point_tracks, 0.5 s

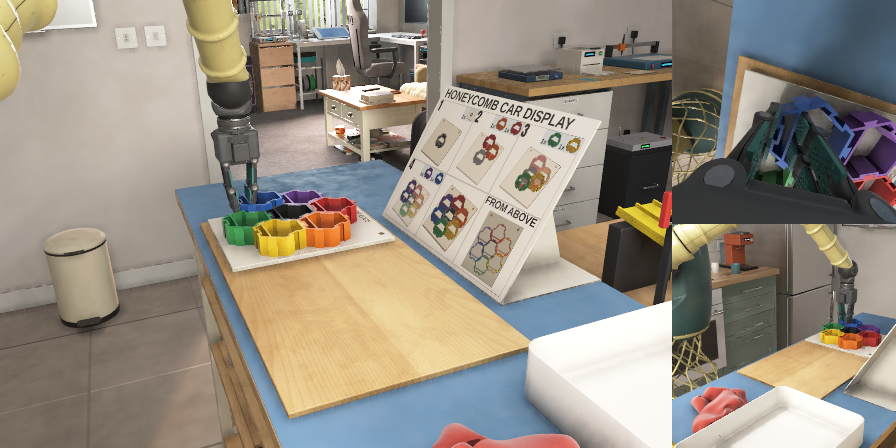R -191 -47 1191, 4 93 36, 93 -17 32, 20. Base. Camera 451, -4 -93 -37
0: (235.1, 142.2, 1.147)
1: (231.6, 201.6, 1.184)
2: (251.0, 198.6, 1.197)
base: (0.000, 0.000, 0.000)

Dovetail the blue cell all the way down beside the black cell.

0: (235.9, 148.4, 1.152)
1: (237.3, 206.5, 1.192)
2: (247.0, 205.0, 1.198)
